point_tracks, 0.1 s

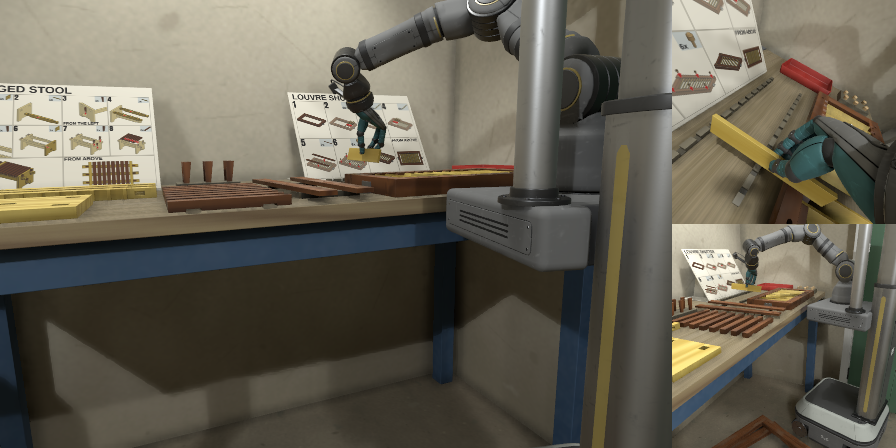R 74 -184 1104, -23 88 42, 93 7 37, 1, tips 13 32 104, 18 46 105, 4 47 105. Base. Camera 893, -2 -99 -17
0: (377.7, 101.7, 1.054)
1: (360.8, 148.9, 1.100)
2: (368.5, 150.0, 1.108)
3: (0.013, 0.032, 0.104)
4: (0.018, 0.046, 0.105)
5: (0.004, 0.047, 0.105)
base: (0.000, 0.000, 0.000)

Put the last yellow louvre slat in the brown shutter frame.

0: (400.1, 101.5, 1.026)
1: (377.5, 148.7, 1.065)
2: (384.6, 150.7, 1.073)
3: (0.015, 0.042, 0.101)
4: (0.018, 0.040, 0.103)
5: (0.004, 0.043, 0.104)
